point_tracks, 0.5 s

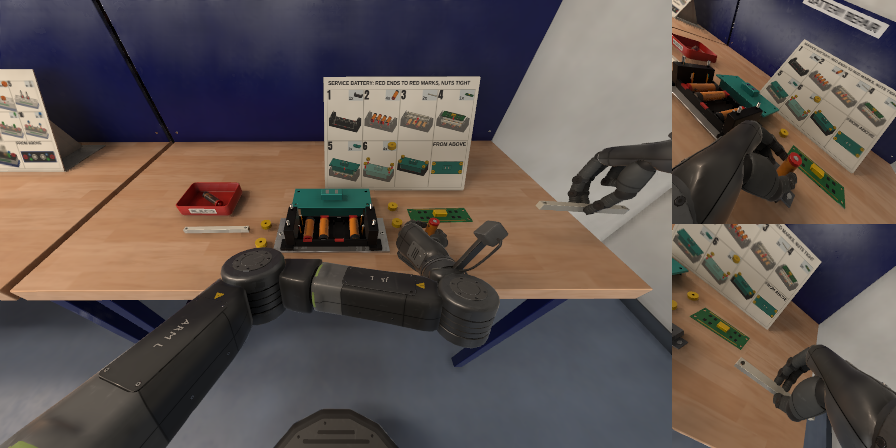R 451 -38 404, 0 70 71, 0 -71 70, 7, tips 14 34 124, 24 57 125, 6 56 125, -10 43 56, -22 42 51. L 206 11 490, 58 -21 78, 77 46 -45, 10, tips 15 -29 124, 15 -63 126, 7 -44 74, -10 -41 66, -21 -39 60. Base. Head 0 36. Camera 414, 0 -70 -71
0: (651.1, 137.0, 0.319)
1: (590.7, 206.7, 0.395)
2: (579.0, 197.2, 0.414)
3: (0.014, 0.034, 0.124)
4: (0.024, 0.057, 0.125)
5: (0.006, 0.056, 0.125)
6: (-0.010, 0.043, 0.056)
7: (-0.022, 0.042, 0.051)
10: (411.7, 243.5, 0.395)
11: (435.7, 231.3, 0.483)
12: (422.6, 225.0, 0.496)
13: (0.015, -0.029, 0.124)
14: (0.015, -0.063, 0.126)
15: (0.007, -0.044, 0.074)
16: (-0.010, -0.041, 0.066)
17: (-0.021, -0.039, 0.060)
base: (0.000, 0.000, 0.000)
head: (0.002, 0.621)

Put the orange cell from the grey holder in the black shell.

0: (651.2, 136.9, 0.319)
1: (589.2, 205.5, 0.397)
2: (580.5, 198.3, 0.411)
3: (0.014, 0.052, 0.118)
4: (0.022, 0.049, 0.121)
5: (0.005, 0.046, 0.120)
6: (-0.010, 0.043, 0.055)
7: (-0.021, 0.041, 0.051)
10: (415.8, 230.4, 0.373)
11: (437.9, 219.0, 0.462)
12: (428.6, 214.8, 0.471)
13: (0.019, -0.063, 0.109)
14: (0.021, -0.030, 0.109)
15: (0.007, -0.044, 0.068)
16: (-0.010, -0.041, 0.061)
17: (-0.020, -0.040, 0.055)
